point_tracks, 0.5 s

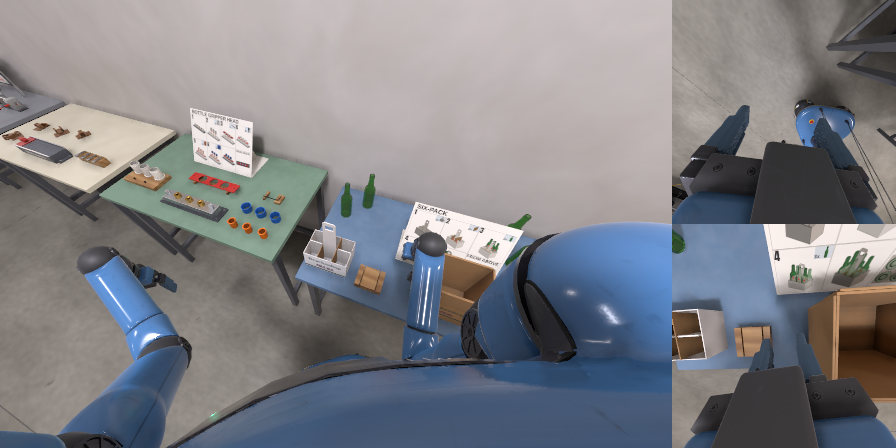R 277 123 825, 8 29 95, 97 20 -14, 34. L -599 226 747, 0 59 80, 96 -23 17, 94. Base. Head -16 54. Camera 988, 0 -59 -80
0: (419.3, 250.9, 0.710)
1: (402.8, 254.7, 0.829)
2: (417.8, 258.0, 0.821)
10: (128.7, 276.2, 0.650)
11: (173.8, 286.0, 0.756)
12: (136.4, 295.5, 0.737)
base: (0.000, 0.000, 0.000)
head: (-0.285, 0.935)

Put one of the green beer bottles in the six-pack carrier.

0: (461.5, 255.2, 0.665)
1: (436.7, 260.0, 0.782)
2: (453.9, 263.1, 0.775)
